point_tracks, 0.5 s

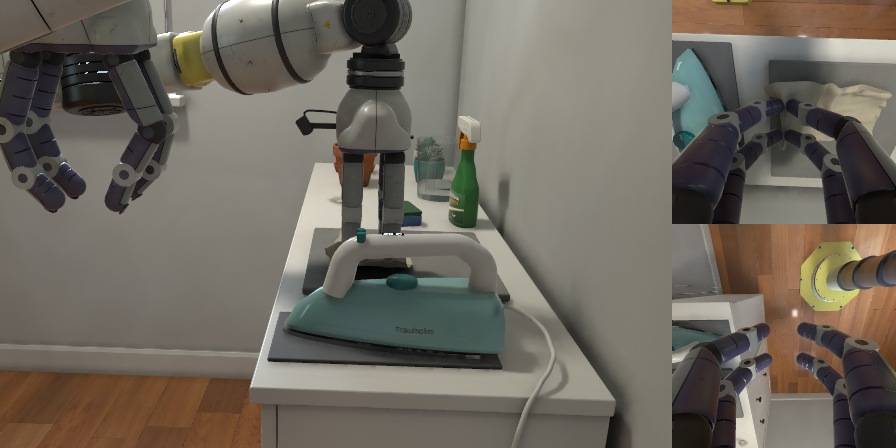R -275 -44 749, -2 96 29, -100 -3 2, 44, tips 29 -35 235, 29 35 235, -29 35 235, -29 -34 234. L 51 29 1022, -2 96 27, 1 -27 96, 0, tips 30 14 234, 29 -11 233, -29 -13 234, -29 13 233. Camera 1201, 2 -96 -29
0: (84.1, 76.5, 0.714)
1: (121.4, 185.0, 0.748)
2: (65.3, 183.3, 0.750)
3: (0.029, -0.035, 0.235)
4: (0.029, 0.035, 0.235)
5: (-0.029, 0.035, 0.235)
6: (-0.029, -0.034, 0.234)
10: (371.0, 165.5, 0.990)
11: (367.8, 239.8, 1.032)
12: (368.2, 243.6, 1.012)
13: (0.030, 0.014, 0.234)
14: (0.029, -0.011, 0.233)
15: (-0.029, -0.013, 0.234)
16: (-0.029, 0.013, 0.233)

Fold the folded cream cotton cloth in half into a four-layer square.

0: (84.2, 76.5, 0.715)
1: (121.5, 185.0, 0.749)
2: (65.3, 183.3, 0.750)
4: (0.029, 0.034, 0.235)
10: (370.3, 136.9, 1.035)
11: (367.4, 211.5, 1.064)
12: (367.9, 213.3, 1.045)
13: (0.030, 0.009, 0.232)
14: (0.029, -0.005, 0.231)
15: (-0.029, -0.007, 0.231)
16: (-0.029, 0.007, 0.231)
